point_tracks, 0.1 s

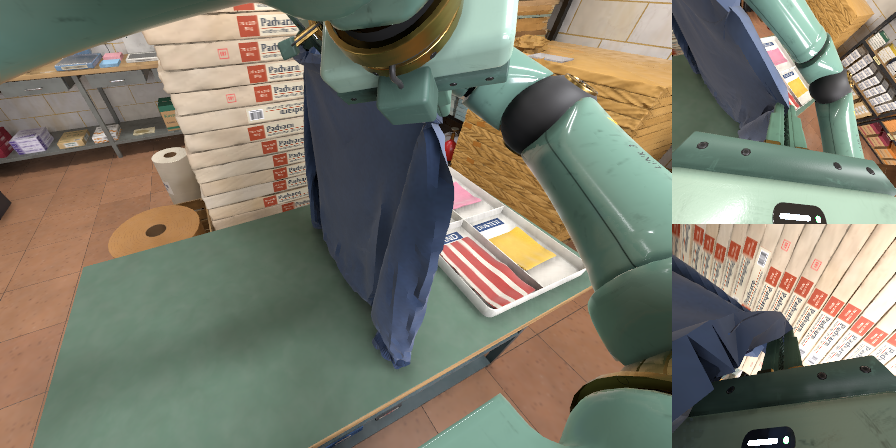R -66 -359 538, -42 -29 86, -69 -51 -51, 3. L 95 -116 262, 47 0 88, 88 8 -47, 3. Base. Head -25 42. Camera 1479, 0 -74 -67
0: (325.2, 18.7, 0.435)
1: (305.8, 45.3, 0.544)
2: (296.8, 35.1, 0.532)
10: (401.6, 19.7, 0.156)
11: (447.1, 100.0, 0.256)
12: (421.6, 103.2, 0.267)
base: (0.000, 0.000, 0.000)
head: (-0.435, 0.732)

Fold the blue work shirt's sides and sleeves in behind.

0: (313.3, 36.9, 0.445)
1: (294.8, 60.2, 0.553)
2: (286.3, 51.1, 0.542)
10: (360.0, 63.1, 0.166)
11: (419.4, 131.5, 0.266)
12: (397.7, 133.5, 0.276)
